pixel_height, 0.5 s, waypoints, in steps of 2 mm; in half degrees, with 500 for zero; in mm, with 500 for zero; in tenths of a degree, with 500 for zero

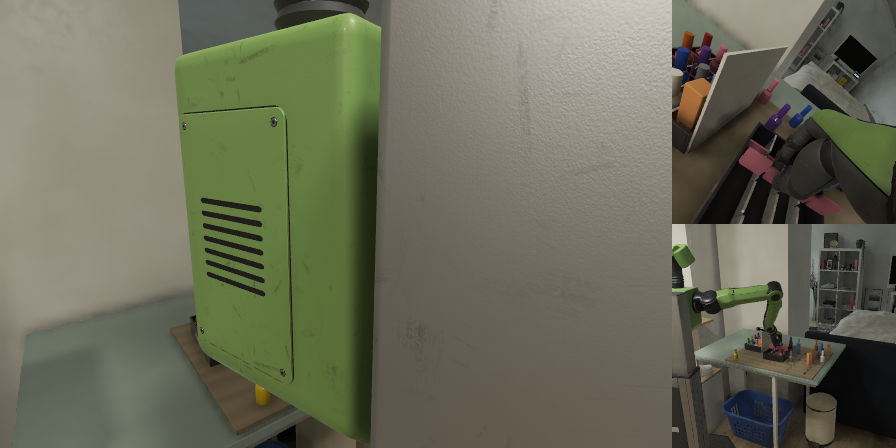R -62 402 864, -2 100 8, -63 -8 77, 0, tips 15 39 124, 24 53 125, 6 54 125, -11 42 59. Base. Camera 1310, 0 22 98, 100 0 0

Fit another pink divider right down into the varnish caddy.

R311306447500499500500t500504499i499498498m500497499r500500500 B500500500
